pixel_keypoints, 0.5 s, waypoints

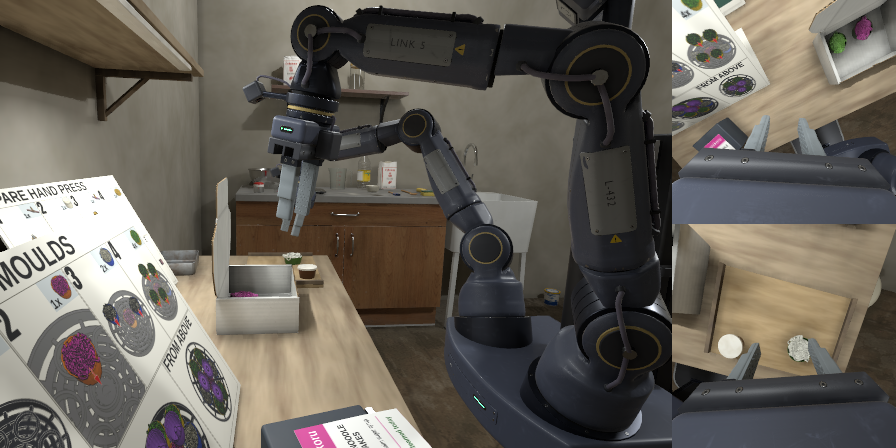R -130 15 1239, -27 96 4, -47 -16 87, 68. L -58 -22 611, -19 95 23, 40 -14 91, 40. Base. Camera 346, 3 -98 -17

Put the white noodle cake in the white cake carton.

R469474535464539537452528534 L473346500468471500447479500
